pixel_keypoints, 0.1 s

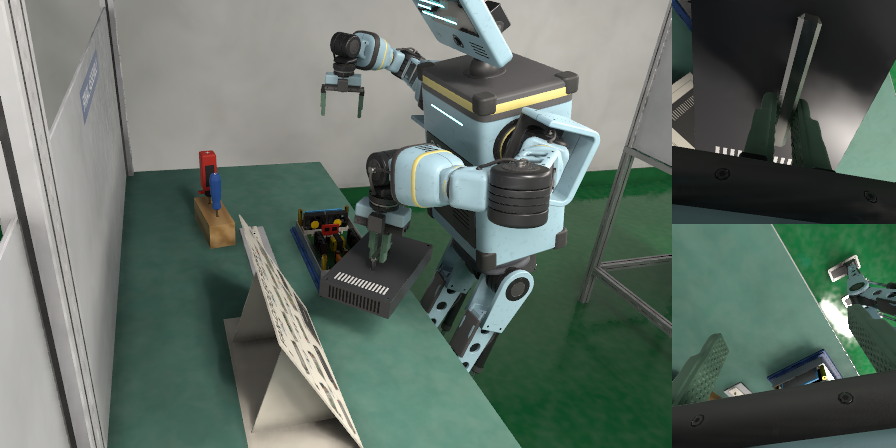R 17 -353 1806, -6 89 46, 100 8 -3, 103. L 93 68 1258, -7 88 46, 89 26 -37, 14. Base. Camera 806, 6 -88 -46

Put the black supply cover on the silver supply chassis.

R507276500 L542460521540535521533529520 B500500500
